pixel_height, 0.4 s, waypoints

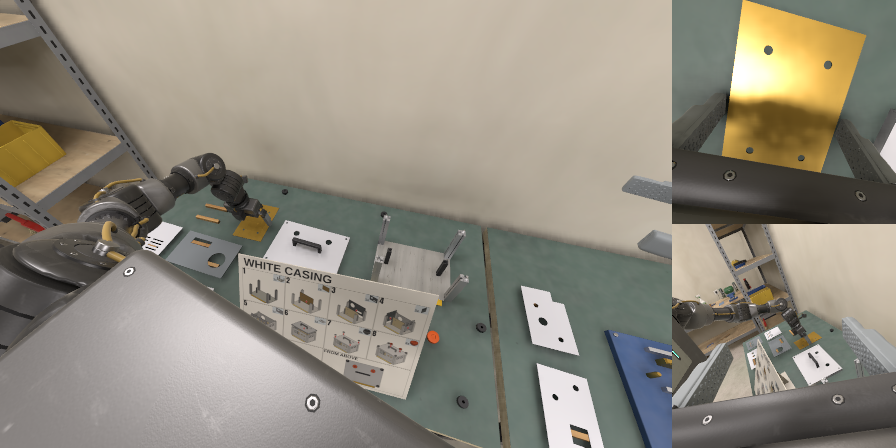R 343 207 184, -83 7 56, 56 14 81, 110. L -300 716 594, 10 98 19, 96 -4 -26, 110. Base. Camera 732, 0 78 63, 100 0 0

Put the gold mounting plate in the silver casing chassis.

R648210525 L254219017 B500500500
